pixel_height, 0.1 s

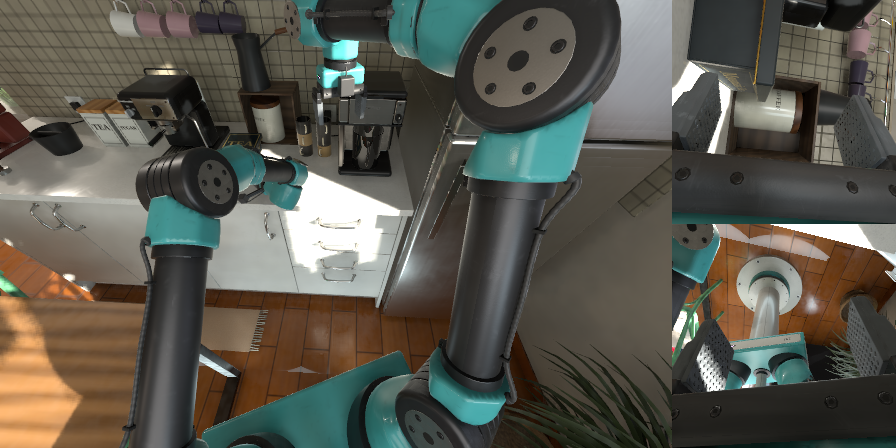R 9 267 599, 0 100 0, 94 0 33, 94. L -289 501 702, -71 -1 71, 1 -100 -1, 94. Camera 589, 0 75 66, 100 0 0

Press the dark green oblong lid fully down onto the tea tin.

L251167088500500499500
